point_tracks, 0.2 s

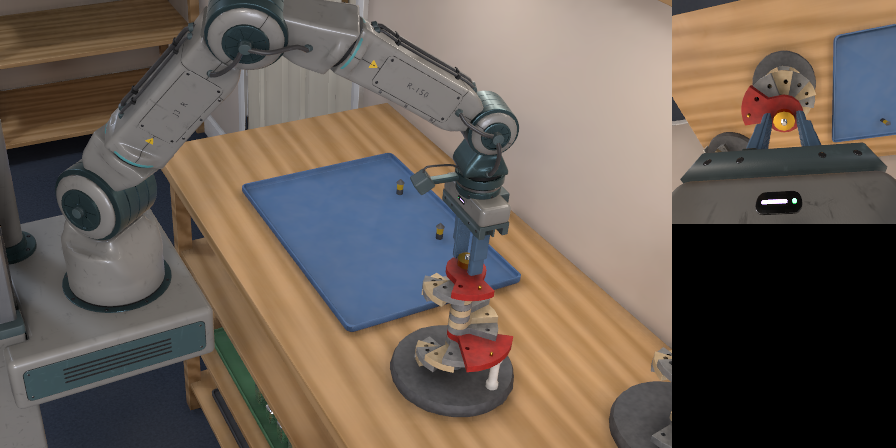R 195 50 1358, -3 83 56, -37 -53 76, 35. Base. Camera 1024, 3 -83 -56
0: (476.8, 187.8, 1.292)
1: (476.2, 267.6, 1.337)
2: (458.2, 246.8, 1.380)
base: (0.000, 0.000, 0.000)

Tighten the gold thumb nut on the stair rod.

0: (476.8, 187.9, 1.292)
1: (482.8, 264.8, 1.344)
2: (451.8, 249.5, 1.373)
